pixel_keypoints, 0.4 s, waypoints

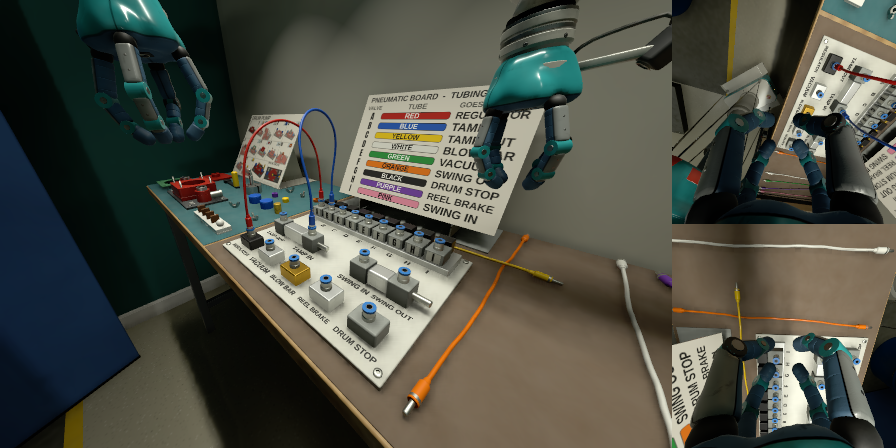R 221 -58 277, 11 94 32, -99 12 0, 32, tips 0 -23 123, 22 0 123, 0 23 123, -22 0 123. L -196 -108 264, 9 92 38, -31 -34 89, 32, tips 0 22 123, 23 0 123, 0 -23 123, -23 0 123. Base. Head 0 25. Camera 248, 0 -91 -42

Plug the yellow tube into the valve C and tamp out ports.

R667380825721477662684502674t500501500i500500500m500500501r500500500 L288164501342363507325360492t500500500i500500500m500500500r500500500 B500500500
